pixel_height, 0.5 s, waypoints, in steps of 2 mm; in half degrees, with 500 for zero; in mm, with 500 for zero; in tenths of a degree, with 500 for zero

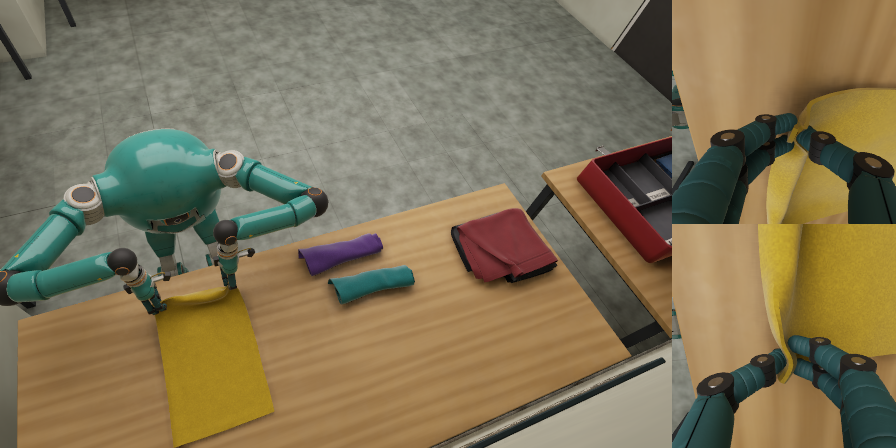R -440 1273 520, 17 98 -8, 36 -14 -92, 0, tips 0 -3 143, 12 11 147, -12 14 145. L -238 1271 602, -6 98 -18, 39 -14 -91, 0, tips 0 19 143, 12 3 144, -12 3 146. Base. Camera 2130, 7 83 55, 100 -8 0

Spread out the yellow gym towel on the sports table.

R157293414514498508500t500522486i500477489m500481491 L226272414516502504500t500476489i500515490m500519488
